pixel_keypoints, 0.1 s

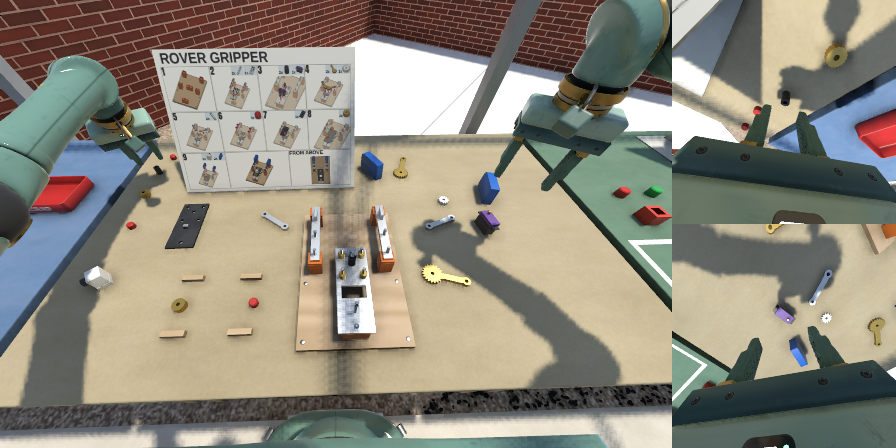R 329 -84 422, 0 62 78, -88 -37 30, 65. L -477 -171 614, -18 36 91, -85 41 -33, 36. Base. Camera 431, 0 -62 -78

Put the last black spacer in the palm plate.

R739324498 L285353514304408514325398510 B500500500
